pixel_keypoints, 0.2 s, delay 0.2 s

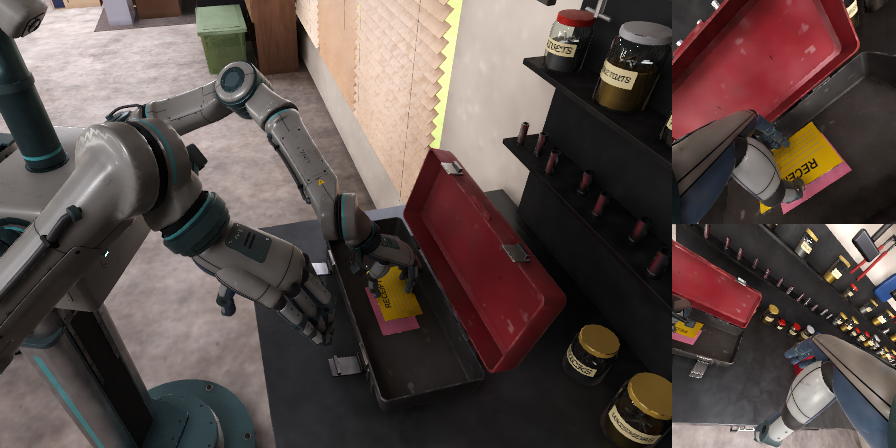R -64 97 531, 1 76 65, 99 9 -11, 93, tips 15 -10 122, 21 103 119, 4 105 123, -13 105 119, -28 101 98. L 115 126 941, 1 76 65, -97 16 -17, 51, tips 16 -13 122, 21 -75 123, 4 -84 124, -12 -74 120, -28 -76 107. Camera 777, -1 -76 -65

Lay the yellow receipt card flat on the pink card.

R431509500 L561535509543605510570596507t500496499i500499500m500505499r500500500l500500500
